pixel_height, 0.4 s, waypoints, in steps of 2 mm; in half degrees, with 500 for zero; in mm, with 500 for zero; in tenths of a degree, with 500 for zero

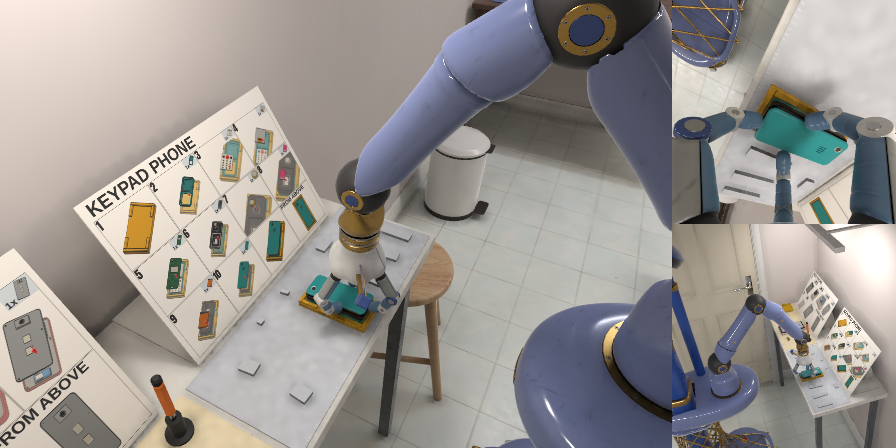R 25 634 539, -3 100 6, -89 -5 45, 52, tips 0 -34 137, 29 17 135, -30 16 135. Base. Camera 1467, -1 65 76, 100 1 0

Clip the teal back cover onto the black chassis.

R353300416500501500485t500501500i497499499m503499499 B500500500
